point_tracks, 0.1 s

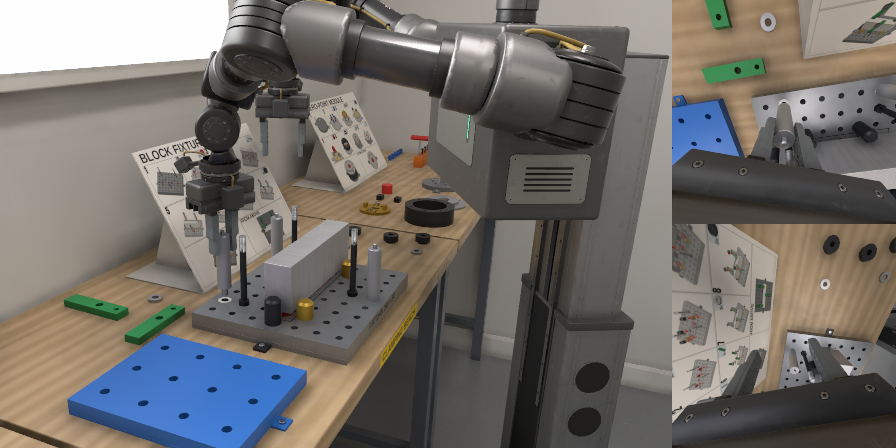R -114 -159 1325, -2 95 32, 100 3 -2, 66. L -198 37 1070, -2 95 32, 71 -21 67, 25. Base. Camera 514, 3 -95 -32
0: (281.9, 93.3, 1.287)
1: (262.5, 148.9, 1.326)
2: (302.0, 150.0, 1.324)
10: (219.5, 177.9, 1.032)
11: (232.4, 241.5, 1.085)
12: (211.2, 247.4, 1.055)
base: (0.000, 0.000, 0.000)

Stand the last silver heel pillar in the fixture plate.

0: (282.2, 93.2, 1.287)
1: (262.7, 148.8, 1.326)
2: (302.2, 150.0, 1.324)
10: (220.2, 183.7, 1.035)
11: (230.0, 247.6, 1.085)
12: (215.0, 251.9, 1.063)
